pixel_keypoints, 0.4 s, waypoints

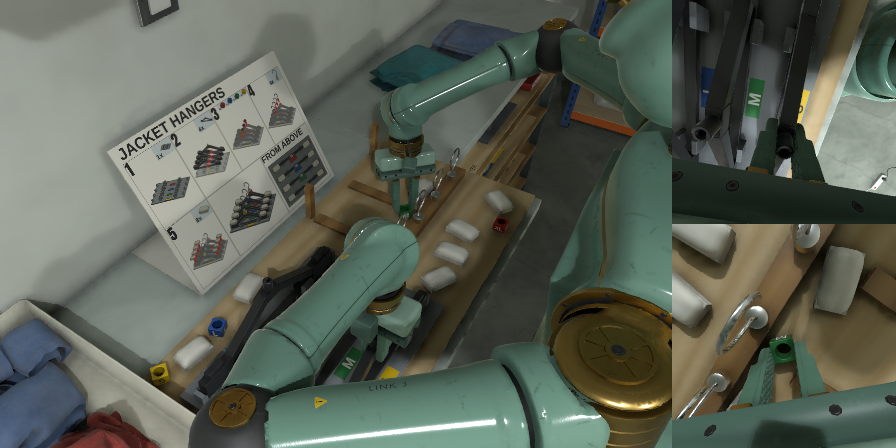R 140 -42 1159, 5 83 55, -97 16 -16, 24. L 57 183 835, 1 72 70, 84 37 -40, 15. Base. Camera 807, -1 -72 -69

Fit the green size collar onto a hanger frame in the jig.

R569390500572468499562470502 L540608500554697494520671505 B500500500
